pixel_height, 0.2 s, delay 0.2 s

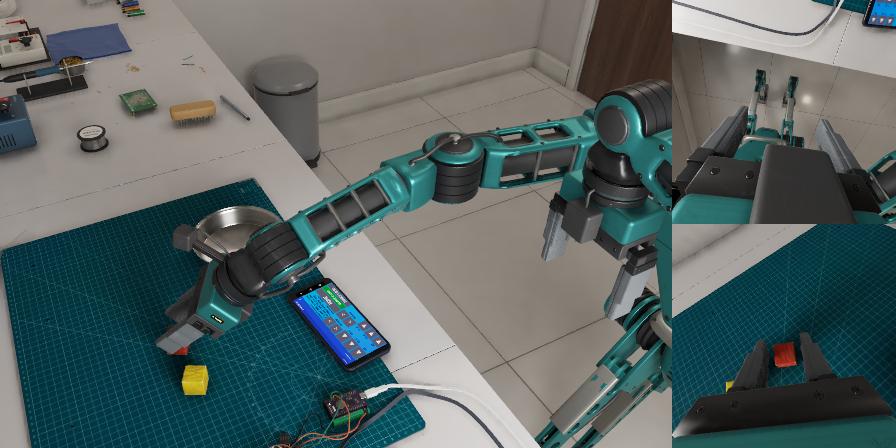R -227 688 601, -72 69 3, 4 0 100, 44. L 281 529 536, 0 100 0, -45 0 89, 94. Camera 726, 0 64 77, 100 1 0

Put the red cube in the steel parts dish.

R175334023 L585275198
